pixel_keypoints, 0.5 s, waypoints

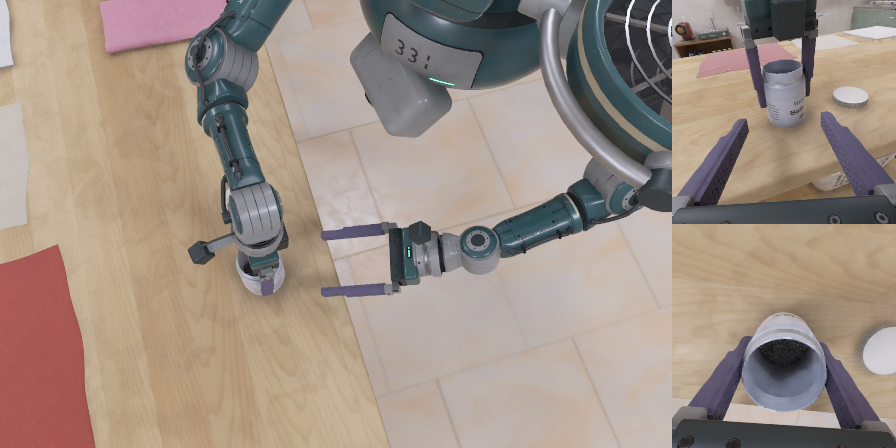R -121 69 957, -9 38 92, -32 -89 34, 68. L -10 61 935, -97 10 23, -1 -93 36, 80. Camera 968, 1 -36 -93

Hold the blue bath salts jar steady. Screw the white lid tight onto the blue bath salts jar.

R421521494431605493414519497 L568547500
